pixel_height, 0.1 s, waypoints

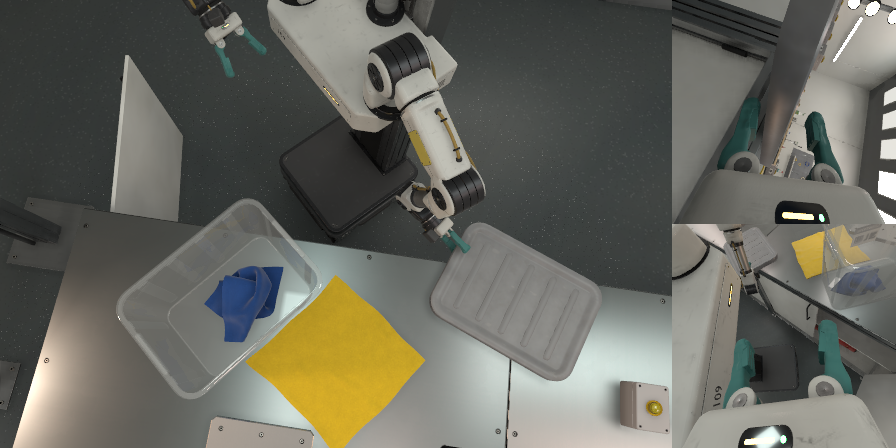R -181 924 609, 54 56 -63, -75 -3 -66, 72. L 354 1278 274, 69 26 -67, 19 -97 -17, 51. Camera 1296, 2 97 26, 100 -2 0

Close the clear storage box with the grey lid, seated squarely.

R244060372500500500500 L463251013501500500500
